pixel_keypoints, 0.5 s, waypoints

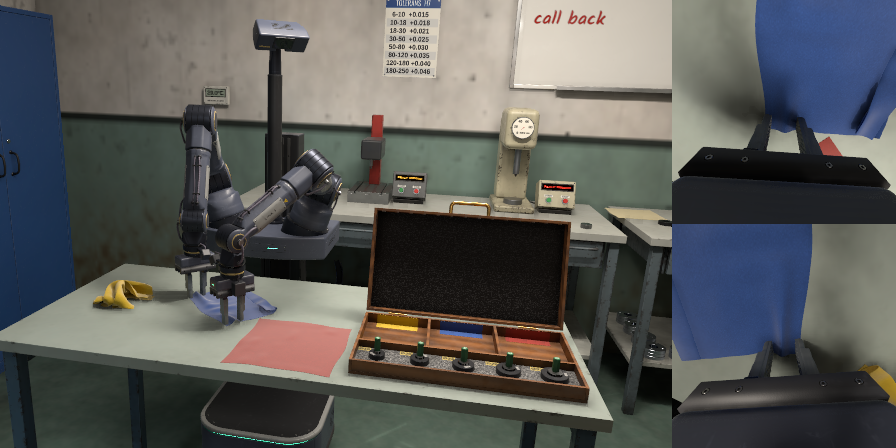R -422 207 1687, -3 97 24, -78 13 -61, 31. L -281 254 1515, -3 97 24, 79 -12 61, 35. Base. Camera 636, 3 -97 -24

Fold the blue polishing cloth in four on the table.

R359546501366600499354604502 L396577500404636498389641502 B500500500
